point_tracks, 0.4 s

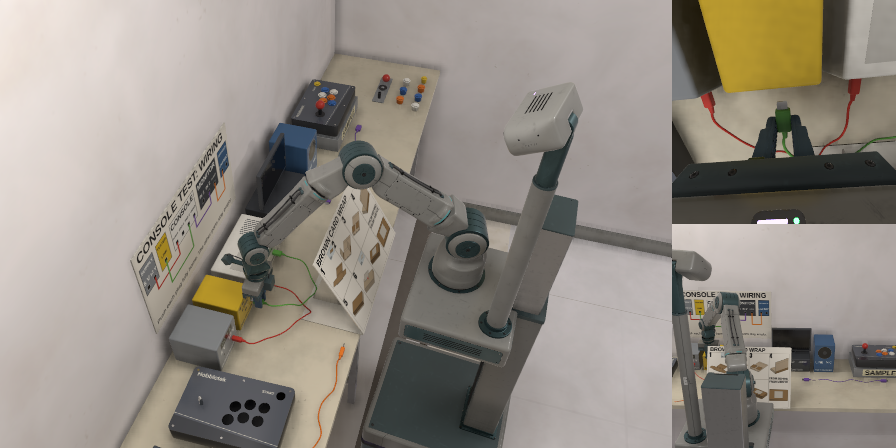R -215 218 1741, -1 69 72, 28 -69 67, 17. Base. Camera 1505, 1 -69 -72
0: (255.8, 272.8, 1.654)
1: (257.0, 304.5, 1.729)
2: (261.6, 294.5, 1.753)
base: (0.000, 0.000, 0.000)

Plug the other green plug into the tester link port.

0: (253.4, 283.3, 1.677)
1: (255.1, 312.9, 1.754)
2: (258.6, 305.3, 1.773)
